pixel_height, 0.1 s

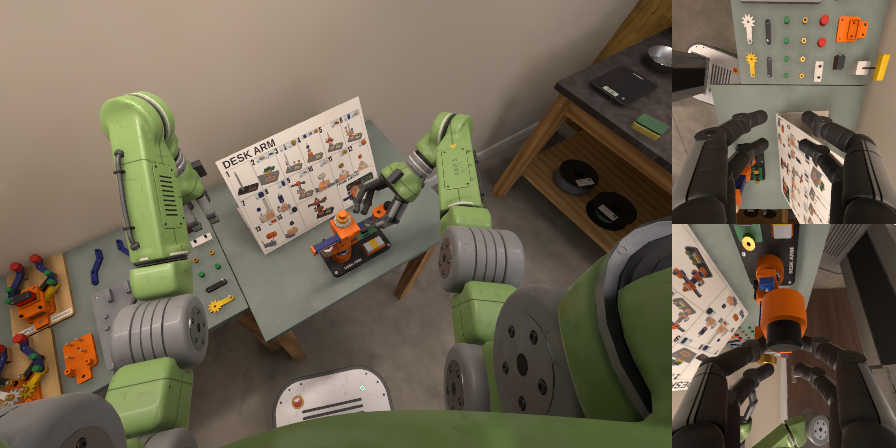R 71 653 389, -65 66 -38, 51 0 -86, 23, tips 18 -20 146, 18 19 145, -18 19 146, -18 -20 145. L -289 597 368, 0 100 1, -49 0 87, 37, tips 19 27 146, 18 -26 146, -18 -26 146, -18 26 146. Base. Camera 871, 0 87 49, 100 0 0

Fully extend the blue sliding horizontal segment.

R365219200500500500504t500499501i500503502m500502501r500498501 L200210274500500500501t500500500i500500500m500500500r500500500
